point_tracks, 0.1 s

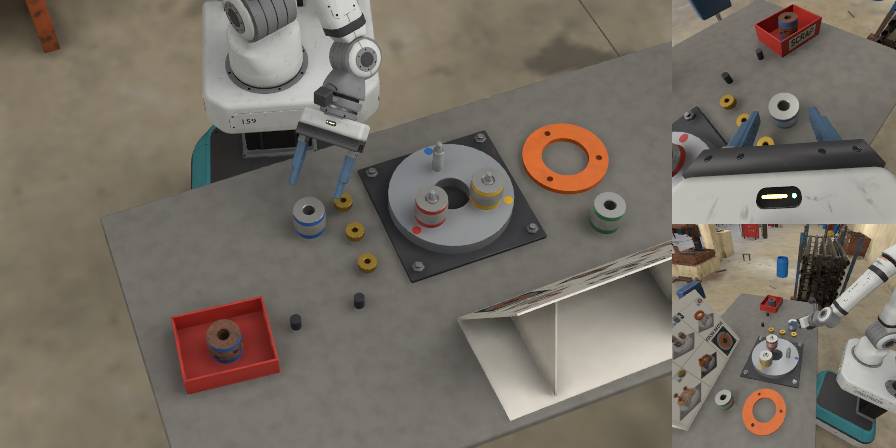R -33 -67 1849, -29 95 10, -92 -31 24, 70. Camera 1559, -2 -56 -83
0: (336.3, 115.2, 1.837)
1: (339.9, 191.6, 1.838)
2: (291.0, 175.5, 1.860)

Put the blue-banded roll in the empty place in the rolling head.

0: (333.2, 126.0, 1.842)
1: (336.9, 202.2, 1.843)
2: (288.1, 185.9, 1.865)
